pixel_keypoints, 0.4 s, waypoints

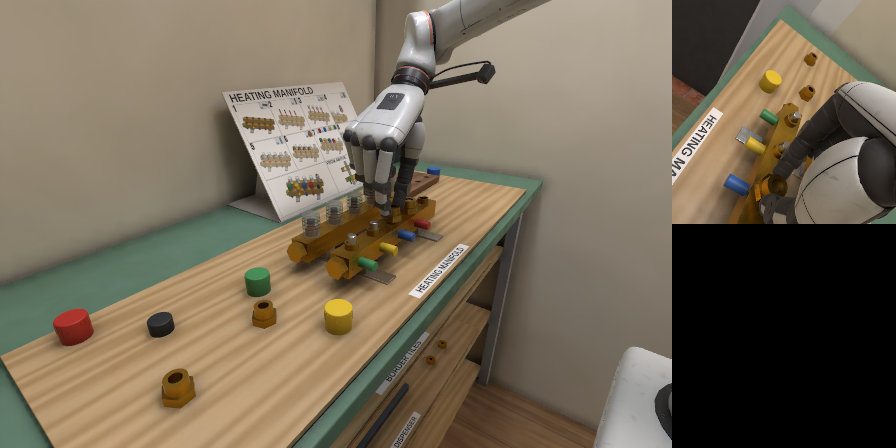R 95 -34 626, 2 92 40, -63 32 -70, 7, tips 23 47 176, 23 86 177, 10 64 89, -14 61 80, -31 60 72. Base. Camera 321, -2 -91 -41

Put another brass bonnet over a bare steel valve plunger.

R557363499557466495551471505t502518495i502485495m500499500r499500500l501499501 B500500500
